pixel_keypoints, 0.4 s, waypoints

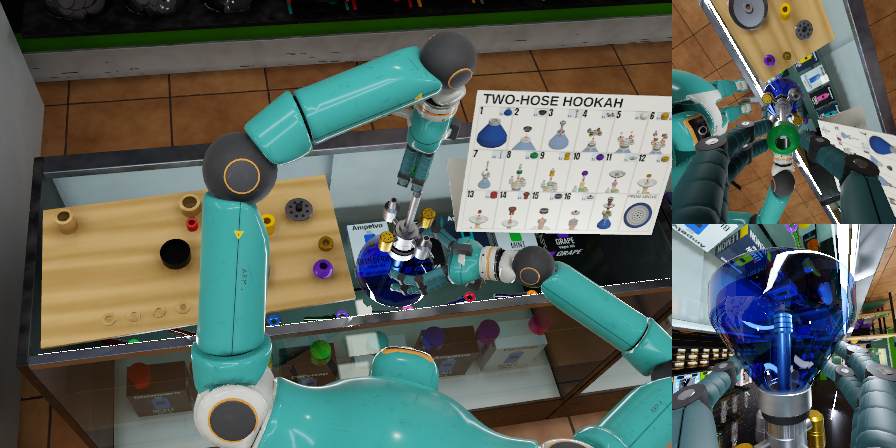R 132 61 1281, -89 -5 45, -31 80 -51, 89, tips 0 -52 147, 12 61 148, -12 47 147. L 127 -85 1068, -7 53 85, 37 -78 51, 28, tips 0 23 145, 12 -21 147, -12 -23 146. Base. Camera 1190, 7 -53 -84

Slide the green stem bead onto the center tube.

R629557505573521503561582508t500518500i500487502m500487499 L601348504589410500583434507t500492498i500506498m500507498 B500500500
